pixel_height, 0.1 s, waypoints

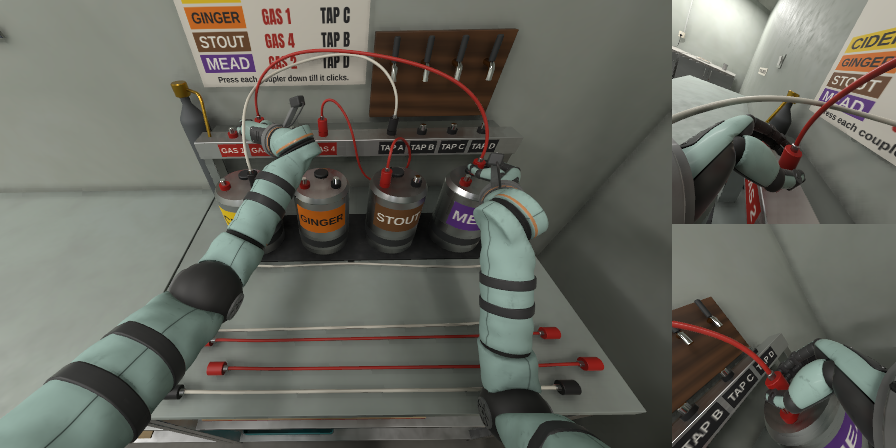R 296 290 453, -26 23 94, 97 3 26, 17, tips 14 23 104, 18 51 106, 4 53 105. L -187 254 593, -9 26 96, 99 10 7, 32, tips 13 -17 104, 17 -62 106, 4 -61 105. Base. Head 0 32. Camera 533, -1 71 70, 100 2 0

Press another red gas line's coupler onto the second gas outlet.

R478165244499499499485t503517494i499487496m500495498 L259123280500500499499t501500500i500501500m500500500 B500500500 E500501
